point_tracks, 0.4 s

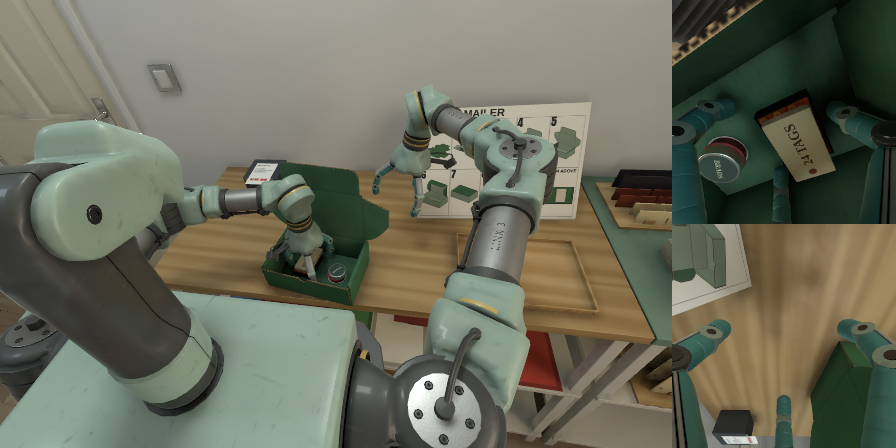R 171 -77 887, -6 69 72, -66 51 -55, 116, tips 0 -66 146, 58 33 147, -57 33 147. L -66 109 902, 12 72 69, -94 -14 31, 99, tips 0 55 146, 52 -31 146, -46 -31 146. Base. Camera 1506, -11 -72 -69
0: (411.3, 154.2, 0.801)
1: (415.2, 181.4, 0.924)
2: (386.0, 206.1, 0.849)
3: (0.000, -0.066, 0.146)
4: (0.058, 0.033, 0.147)
5: (-0.057, 0.033, 0.147)
10: (301.6, 232.5, 0.820)
11: (289.7, 260.5, 0.921)
12: (331.2, 268.6, 0.884)
13: (0.000, 0.055, 0.146)
14: (0.052, -0.031, 0.146)
15: (-0.046, -0.031, 0.146)
base: (0.000, 0.000, 0.000)

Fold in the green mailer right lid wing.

0: (410.9, 154.4, 0.803)
1: (414.9, 181.5, 0.926)
2: (385.6, 206.2, 0.851)
4: (0.058, 0.034, 0.146)
10: (294.3, 221.5, 0.863)
11: (282.7, 251.2, 0.958)
12: (322.7, 254.9, 0.933)
13: (0.000, 0.057, 0.146)
14: (0.045, -0.026, 0.147)
15: (-0.051, -0.026, 0.147)
